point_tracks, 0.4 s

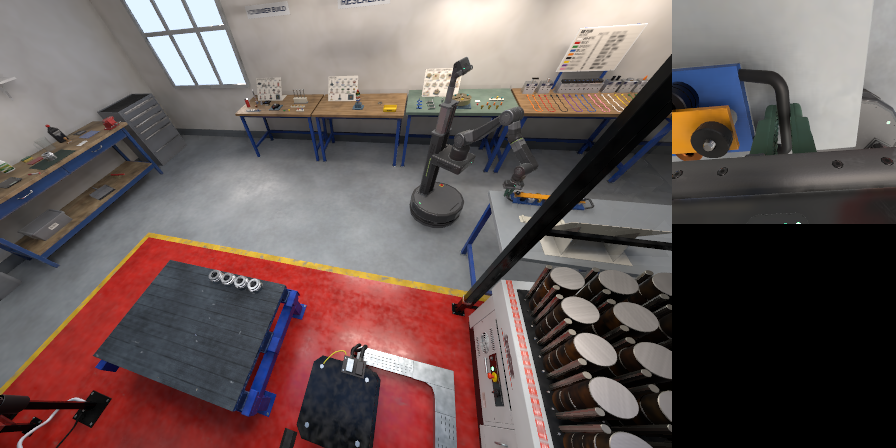R 1265 -216 1659, 11 63 77, -95 -15 26, 12. Base. Camera 1317, -11 -63 -77
0: (514.0, 181.2, 1.567)
1: (508.3, 194.0, 1.655)
2: (503.4, 193.5, 1.663)
base: (0.000, 0.000, 0.000)

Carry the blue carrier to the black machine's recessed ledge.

0: (512.9, 177.9, 1.583)
1: (506.5, 190.7, 1.673)
2: (503.4, 190.2, 1.679)
